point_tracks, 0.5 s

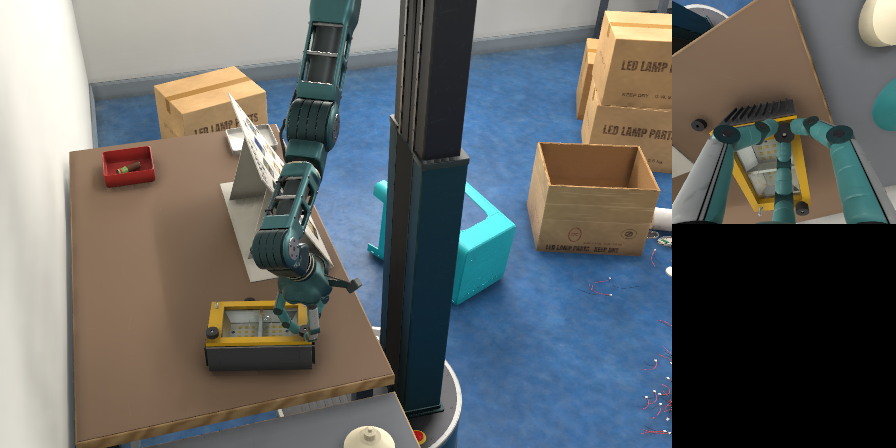R -58 198 1474, -1 81 59, -63 45 -63, 19, tips 0 -17 152, 15 9 152, -16 9 151. Base. Camera 1117, 0 -81 -58
0: (303.5, 278.7, 1.404)
1: (311.1, 321.8, 1.487)
2: (297.7, 332.6, 1.462)
3: (0.000, -0.017, 0.152)
4: (0.015, 0.009, 0.152)
5: (-0.016, 0.009, 0.151)
base: (0.000, 0.000, 0.000)

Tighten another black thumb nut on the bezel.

0: (303.0, 278.7, 1.404)
1: (310.0, 328.4, 1.472)
2: (298.1, 326.0, 1.477)
3: (0.000, -0.001, 0.144)
4: (-0.003, -0.002, 0.141)
5: (0.001, -0.002, 0.141)
